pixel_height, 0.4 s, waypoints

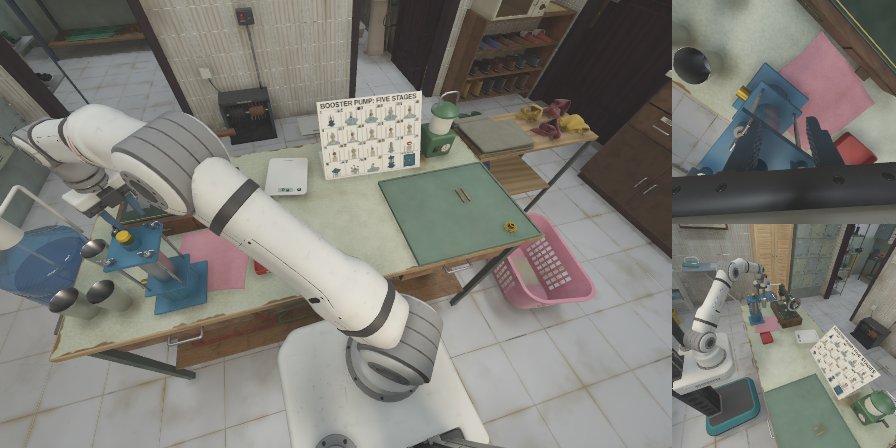R -516 524 398, 0 100 0, 50 0 87, 45. Base. Camera 802, 0 81 59, 100 0 0

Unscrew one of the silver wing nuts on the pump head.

R115219277501501500500 B501500500
